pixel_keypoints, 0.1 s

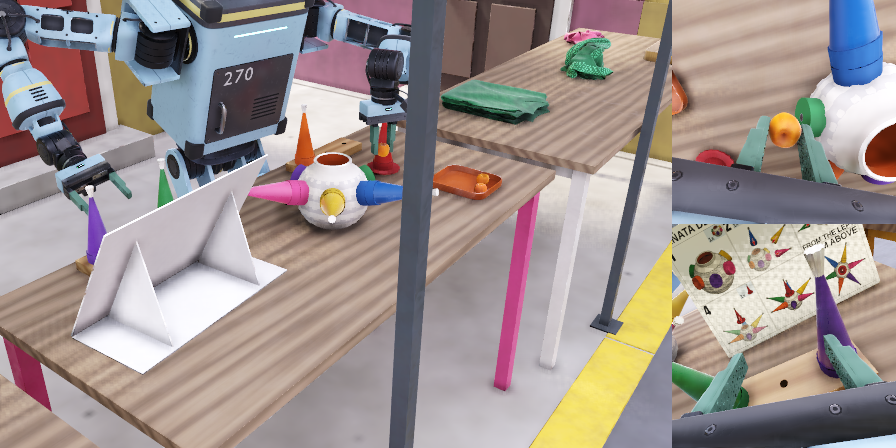R -504 -49 1538, 69 62 -37, -70 46 -55, 84. L 114 -188 1719, -1 89 46, -91 18 -37, 31. Base. Camera 797, 0 -89 -46

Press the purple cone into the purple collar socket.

R235438499283469492240495489 L532308485522381486538377485 B500500500
